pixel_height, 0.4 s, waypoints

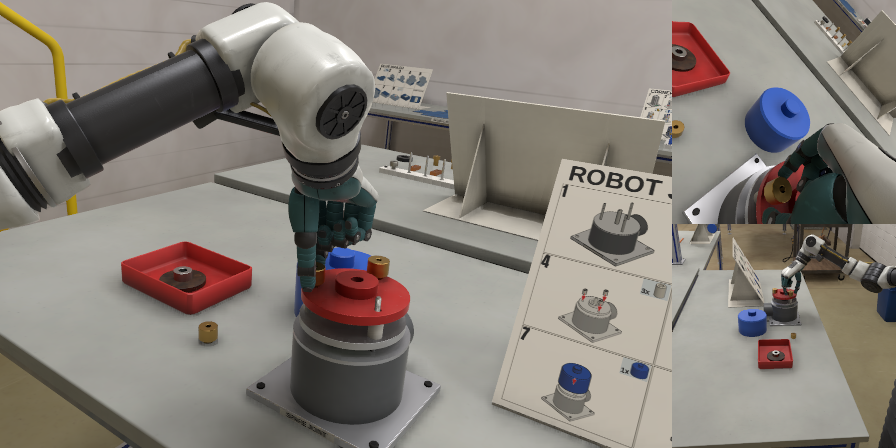R -5 235 520, -1 100 0, 22 0 98, 18, tips 15 24 124, 15 70 126, 6 43 74, -10 41 65, -21 39 59. Base. Camera 387, 3 33 94, 100 -8 0

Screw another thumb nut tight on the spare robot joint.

R314268152500459500499t501500501i500500500m500500500r500499501l500500500 B500500500
